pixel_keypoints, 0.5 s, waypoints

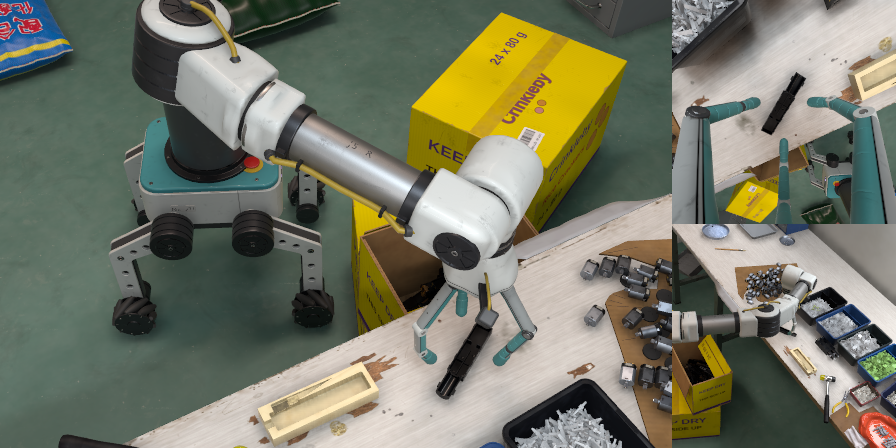R 161 147 1080, 0 65 76, -85 -40 34, 81, tips 0 -47 200, 41 23 200, -40 23 199. Base. Camera 1700, 0 -65 -76

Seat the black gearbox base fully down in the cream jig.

R636606515652707518599667511t500509500i491495500m508495500 B500500500
